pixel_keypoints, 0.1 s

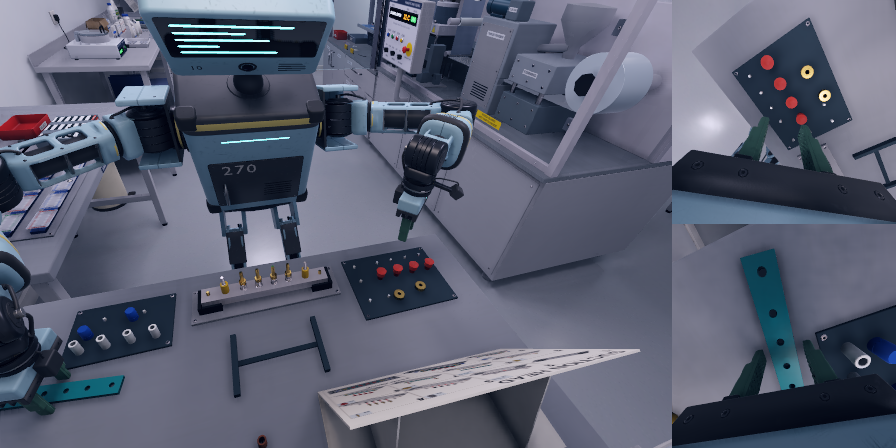R -524 311 594, -6 77 63, -17 -63 76, 52. L 174 16 794, -6 77 64, -45 55 -70, 42. Base. Camera 657, 6 -77 -63

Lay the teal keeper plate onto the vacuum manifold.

R183700501215762527223735476 L579448500 B500500500
